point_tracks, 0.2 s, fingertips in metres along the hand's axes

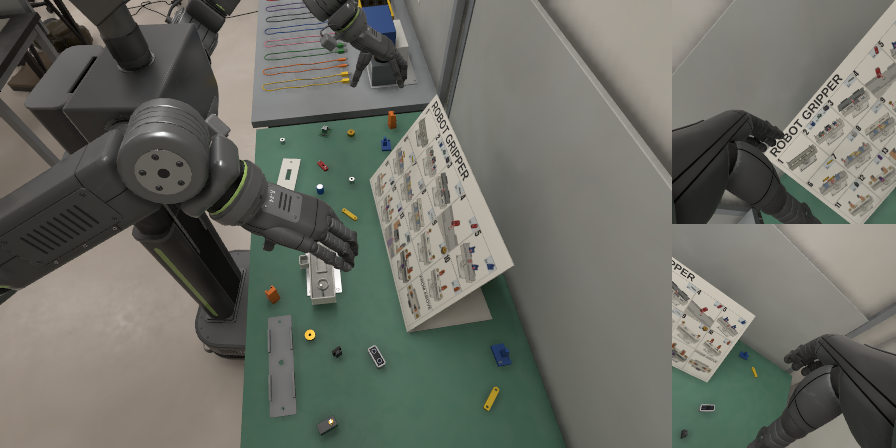R -34 26 468, 6 55 83, 100 1 -9, 81, tips 13 -10 103, 18 89 104, 3 90 105, -11 90 102, -24 88 86. L 88 -298 808, 6 56 83, -100 -1 8, 81, tips 13 10 103, 18 -89 104, 3 -90 105, -11 -90 102, -24 -88 86. Base. Camera 912, -7 -56 -83
0: (292.0, 181.0, 0.369)
1: (267.1, 243.8, 0.472)
2: (348.7, 245.2, 0.464)
3 thumb: (0.013, -0.010, 0.103)
4 index: (0.018, 0.089, 0.104)
5 middle: (0.003, 0.090, 0.105)
6 ring: (-0.011, 0.090, 0.102)
7 little: (-0.024, 0.088, 0.086)
10: (378.3, 25.5, 0.708)
11: (352.7, 81.9, 0.812)
12: (400.7, 81.1, 0.804)
13 thumb: (0.013, 0.010, 0.103)
14 index: (0.018, -0.089, 0.104)
15 middle: (0.003, -0.090, 0.105)
16 ring: (-0.011, -0.090, 0.102)
17 little: (-0.024, -0.088, 0.086)
base: (0.000, 0.000, 0.000)

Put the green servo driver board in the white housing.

0: (291.8, 180.3, 0.368)
1: (266.9, 243.4, 0.472)
2: (348.7, 244.8, 0.463)
10: (378.3, 25.1, 0.708)
11: (352.7, 81.6, 0.811)
12: (400.8, 80.7, 0.803)
15 middle: (0.003, -0.088, 0.105)
